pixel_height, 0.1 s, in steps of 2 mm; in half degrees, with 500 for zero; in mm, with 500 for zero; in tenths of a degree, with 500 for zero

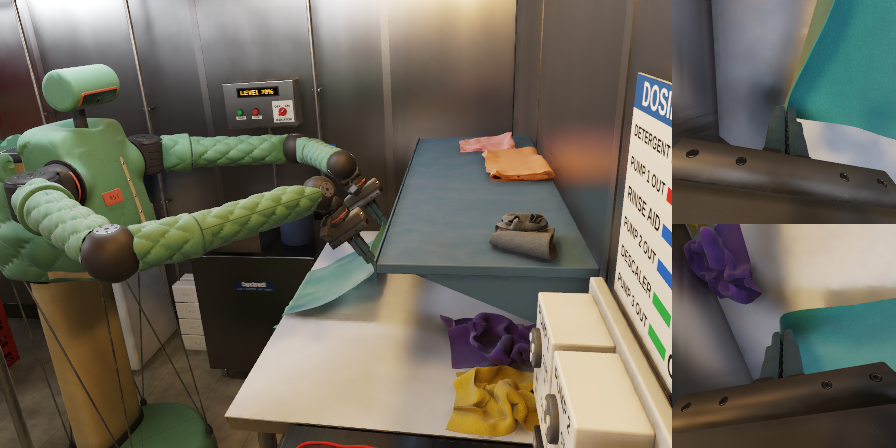R 42 566 1285, 55 83 -8, -82 56 12, 2. L 98 564 1539, 54 83 -15, -80 56 22, 2. Base. Camera 1646, -3 34 94, 100 8 0

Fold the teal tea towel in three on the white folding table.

R376263531499500496499 L389226532499500497499
